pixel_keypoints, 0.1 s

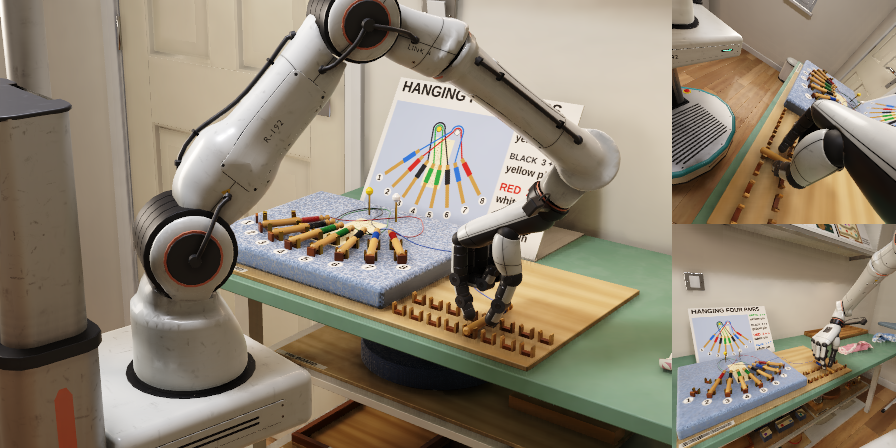R 223 134 1656, -7 97 25, -76 -21 61, 6, tips 21 47 176, 22 86 178, 9 62 106, -14 57 94, -30 55 85. Camera 713, 0 -94 -33

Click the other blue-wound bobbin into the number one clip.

R650520501649634502637629500t500500500i500500500m500500500r500500500l500500500
